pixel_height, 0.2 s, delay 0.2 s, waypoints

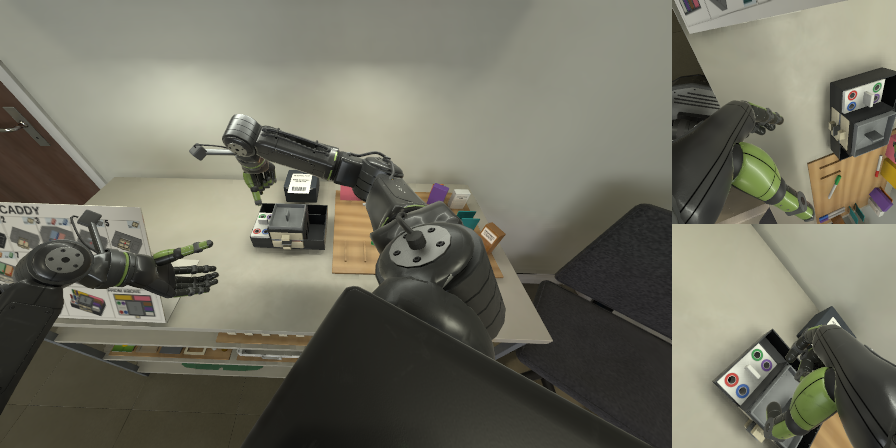R -215 450 515, 5 97 -23, -21 23 95, 35, tips 16 12 114, 15 82 116, 6 43 74, -10 41 66, -21 39 60. L -280 441 302, 85 24 48, 30 -95 -4, 96, tips 15 12 123, 21 -106 124, 4 -106 125, -13 -107 122, -28 -104 102. Base. Head -58 47. Camera 620, 0 73 68, 100 0 0

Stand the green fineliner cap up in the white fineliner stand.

R270198172473469539483t502511492i501490492m500500500r500500500l500500500 L208258178500500500500t500500500i500500500m500500500 B500500500 E502500
